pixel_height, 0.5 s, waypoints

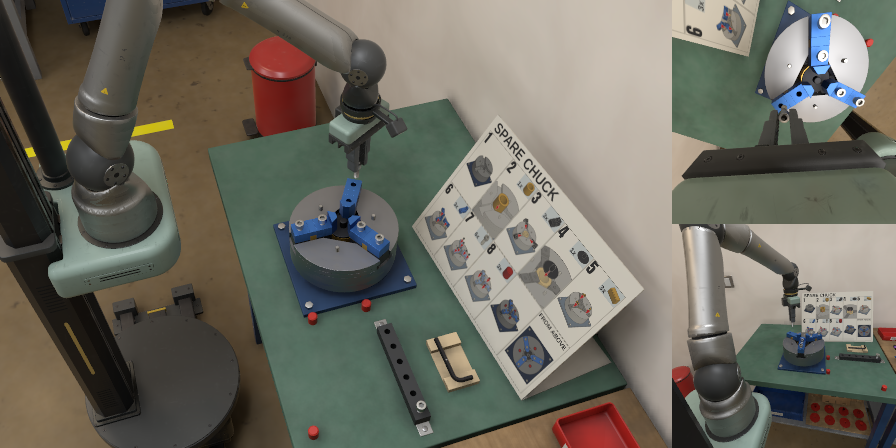R 53 935 908, 0 100 -1, -67 0 -74, 15. Base. Camera 1140, 1 78 63, 100 -1 0

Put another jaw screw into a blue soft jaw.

R354166173500500500486 B500500500
